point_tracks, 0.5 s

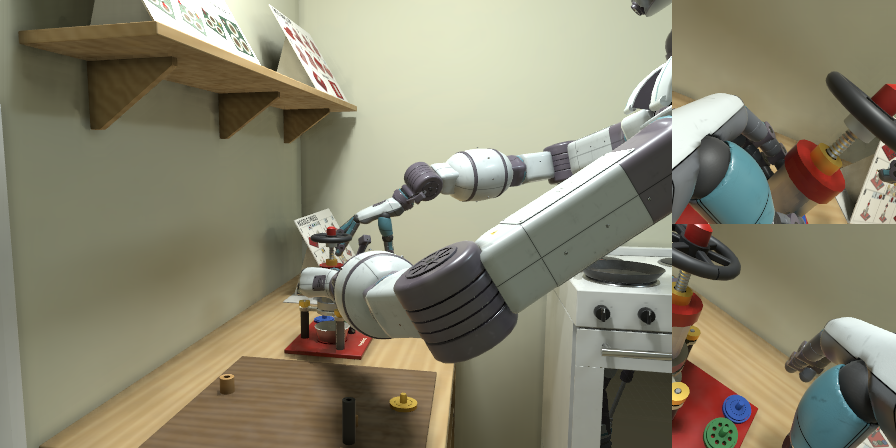R 79 84 1500, -17 98 14, -97 -19 13, 119, tips 21 -14 152, 30 130 154, 6 130 154. L -14 151 1339, 23 24 94, 97 2 -24, 42, tips 21 -25 153, 30 -88 154, 5 -88 154. Base. Camera 457, -1 -99 -12
0: (372.0, 210.6, 1.483)
1: (389.6, 258.9, 1.491)
2: (339.2, 249.0, 1.509)
3: (0.021, -0.014, 0.152)
4: (0.030, 0.130, 0.154)
5: (0.006, 0.130, 0.154)
10: (316.1, 278.0, 1.226)
11: (341.7, 286.0, 1.332)
12: (316.9, 284.8, 1.347)
13: (0.021, -0.025, 0.153)
14: (0.030, -0.088, 0.154)
15: (0.005, -0.088, 0.154)
base: (0.000, 0.000, 0.000)

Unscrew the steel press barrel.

0: (372.1, 210.5, 1.483)
1: (389.6, 258.8, 1.491)
2: (339.3, 248.9, 1.510)
3: (0.021, -0.013, 0.152)
10: (336.2, 277.5, 1.224)
11: (340.2, 284.0, 1.343)
12: (320.7, 284.6, 1.337)
13: (0.024, -0.060, 0.144)
14: (0.030, -0.065, 0.148)
15: (0.006, -0.076, 0.151)
